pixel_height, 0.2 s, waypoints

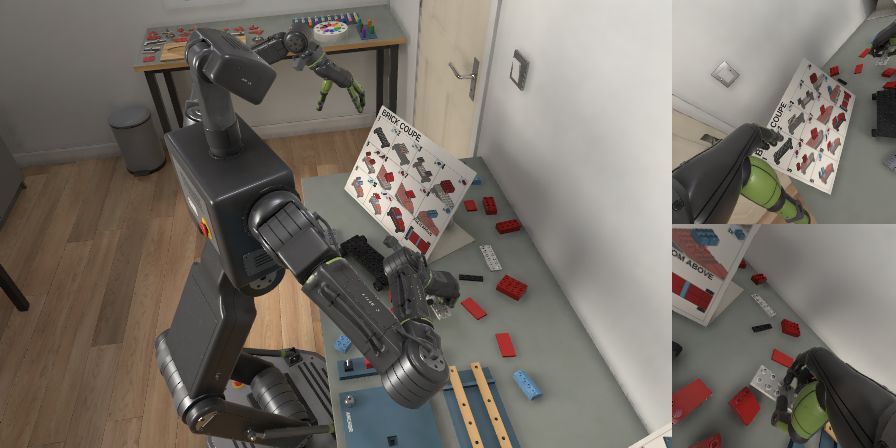R 195 994 782, 1 100 -1, 94 -1 34, 8, tips 17 31 107, 18 63 108, 6 45 64, -10 42 57, -21 41 52. L -26 736 1291, 0 100 0, -99 0 14, 96, tips 15 12 123, 21 -106 124, 4 -106 125, -13 -107 122, -28 -104 102. Base. Camera 1061, -3 68 74, 100 5 0

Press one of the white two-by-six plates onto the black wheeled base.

R419291067500492500496t500502499i500497498m500500501r500499501l501500501 L339107325 B500500500
